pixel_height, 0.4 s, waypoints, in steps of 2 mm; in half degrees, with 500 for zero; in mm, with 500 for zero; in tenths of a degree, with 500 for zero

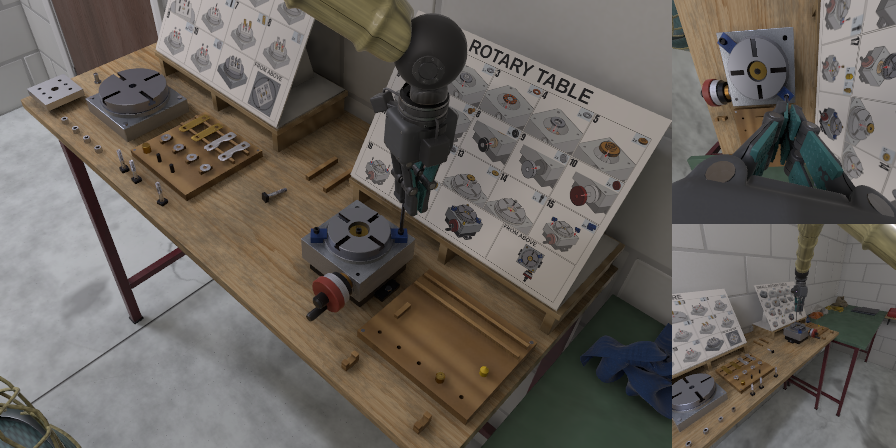R 111 606 653, -1 100 0, 91 1 42, 4. Base. Camera 1650, 0 71 70, 100 0 0

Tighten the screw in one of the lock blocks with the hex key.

R411195522500488499496
